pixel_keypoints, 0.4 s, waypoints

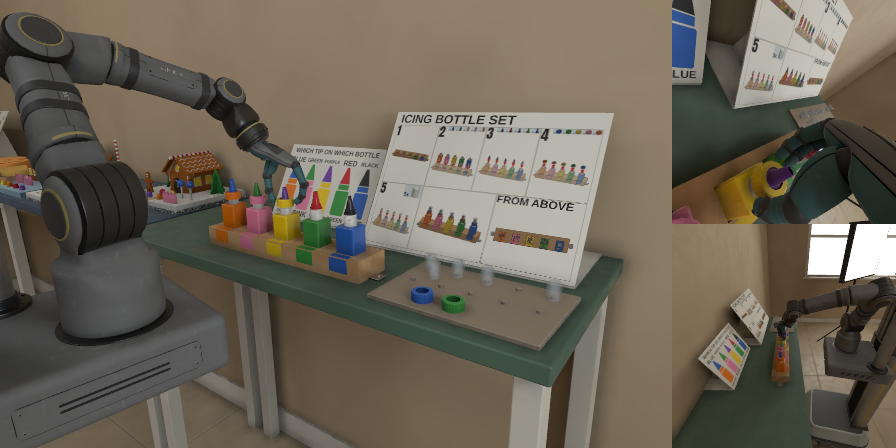R -99 -52 947, 3 96 28, 96 5 -29, 42, tips 13 12 104, 20 67 105, 5 67 105. Base. Camera 329, -4 -96 -28

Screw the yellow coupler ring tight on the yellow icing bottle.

R444367500432463471463455528t501500500i500500500m500500500 B500500500
